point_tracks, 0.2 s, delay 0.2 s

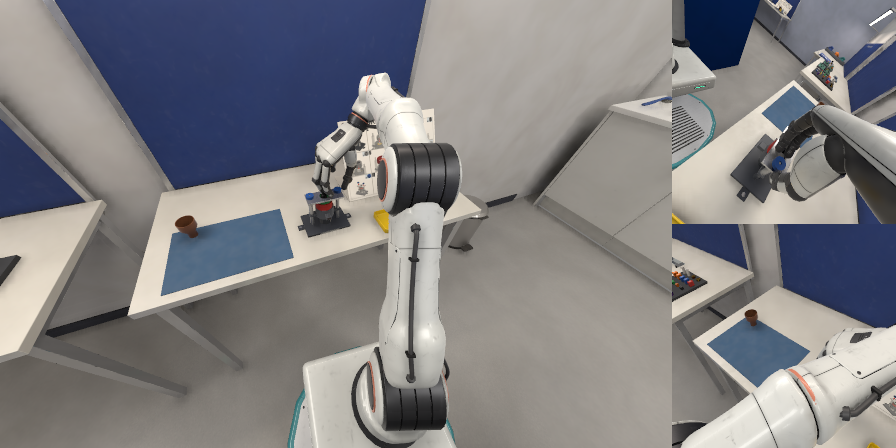R 2 -121 742, 0 70 71, -87 35 -35, 36, tips 21 37 177, 34 95 178, 9 95 178, -14 57 94, -30 56 85. Camera 592, 0 -70 -72
0: (335.9, 153.0, 0.656)
1: (343.0, 184.0, 0.751)
2: (328.2, 189.0, 0.732)
3: (0.021, 0.037, 0.177)
4: (0.034, 0.095, 0.178)
5: (0.009, 0.095, 0.178)
6: (-0.014, 0.057, 0.094)
7: (-0.030, 0.056, 0.085)

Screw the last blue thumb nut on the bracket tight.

0: (335.9, 153.0, 0.656)
1: (341.3, 184.6, 0.749)
2: (330.1, 188.4, 0.734)
3: (0.022, 0.043, 0.177)
4: (0.034, 0.087, 0.178)
5: (0.009, 0.086, 0.178)
7: (-0.030, 0.055, 0.084)
